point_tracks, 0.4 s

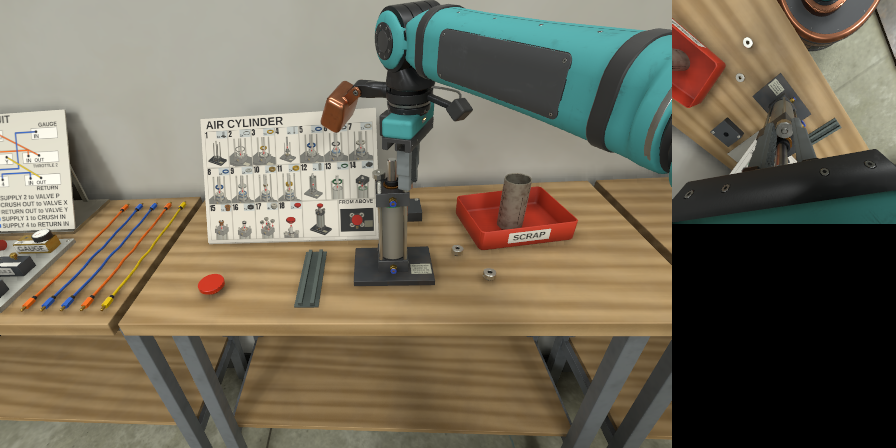R 125 -79 662, 9 83 55, -49 52 -70, 23. Base. Camera 539, -9 -83 -56
0: (408.3, 108.6, 0.596)
1: (411.3, 172.3, 0.677)
2: (402.6, 183.1, 0.647)
base: (0.000, 0.000, 0.000)

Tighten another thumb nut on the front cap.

0: (406.4, 109.5, 0.594)
1: (415.8, 177.5, 0.660)
2: (394.6, 179.5, 0.661)
